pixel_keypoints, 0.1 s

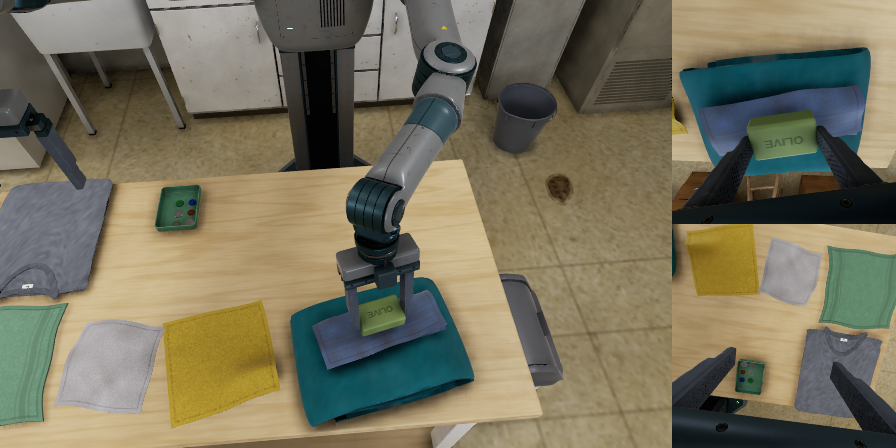R -487 -67 737, 2 57 82, -100 7 -2, 128. L 82 165 837, 9 74 66, 96 -25 15, 84. Camera 917, -2 -58 -82

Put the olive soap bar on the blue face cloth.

R153354500 L540575522565628518518649521
